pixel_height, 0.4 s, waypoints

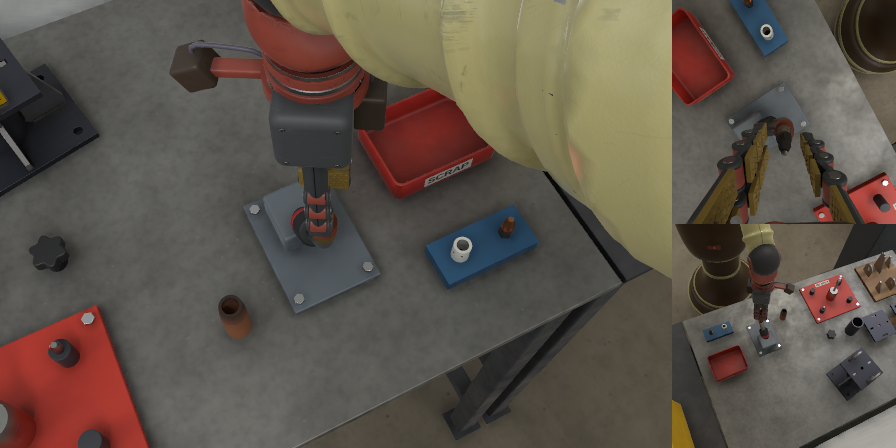R -19 542 291, 0 100 0, -7 0 -100, 36. Camera 714, -1 90 44, 100 1 0

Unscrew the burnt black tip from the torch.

R321197169500500500500
